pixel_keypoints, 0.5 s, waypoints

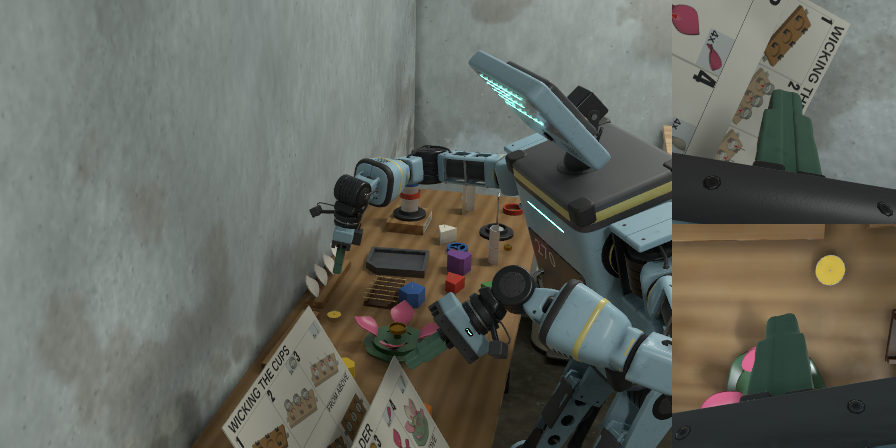R 4 112 2032, -17 92 34, 12 -32 94, 0. L 129 229 1348, -80 58 15, -58 -71 -40, 0. Base. Camera 1096, -2 -92 -40

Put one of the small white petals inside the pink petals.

R511519515492578520494573520 L634642499572696499578708499 B500502501
